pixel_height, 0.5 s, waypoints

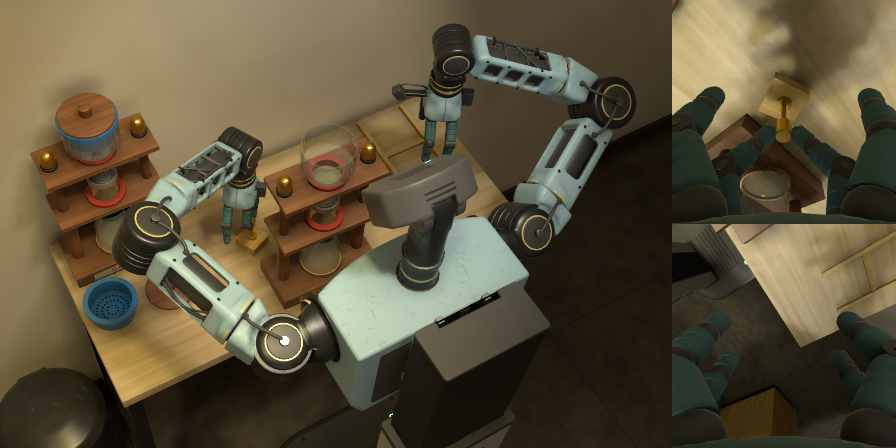R 257 1341 1103, 0 100 0, 0 0 100, 83, tips 19 -50 131, 19 49 131, -19 49 131, -19 -49 131. L -103 1579 1065, 0 100 0, 18 0 98, 105, tips 19 66 131, 19 -55 133, -19 -14 132, -19 13 132. Camera 1671, 5 83 56, 100 -6 0

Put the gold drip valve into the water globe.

R433134331500500500499t500500500i500500500m500500500r500500500 L242191175500485500506t500500500i500489499m500509497r500491497
